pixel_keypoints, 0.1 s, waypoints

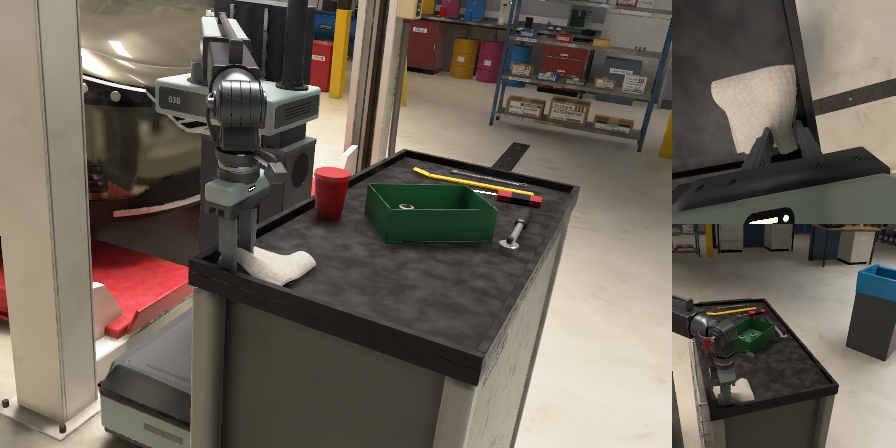R -159 58 1047, -7 91 40, -46 33 -83, 36. Camera 1414, 9 -93 -36

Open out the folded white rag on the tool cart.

R402443499410539497392556501
